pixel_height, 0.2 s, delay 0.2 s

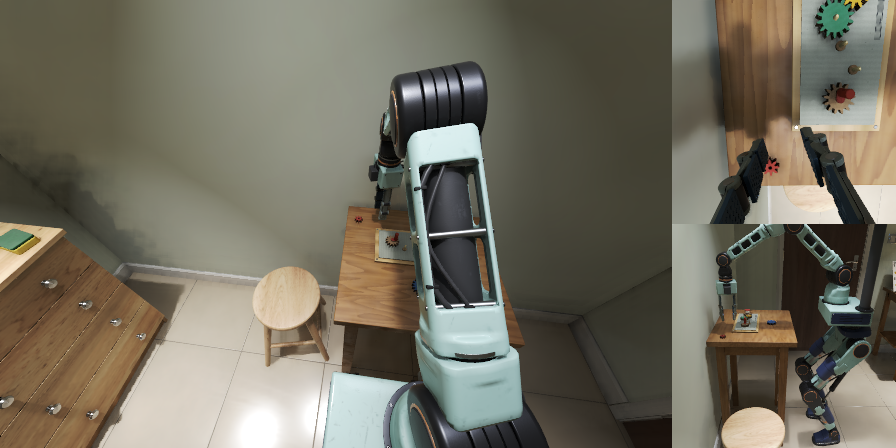R 148 575 591, 1 100 -1, 14 -1 -99, 44. Base. Camera 667, 0 74 67, 100 0 0

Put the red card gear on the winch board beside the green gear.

R364209066500481501503 B500500500
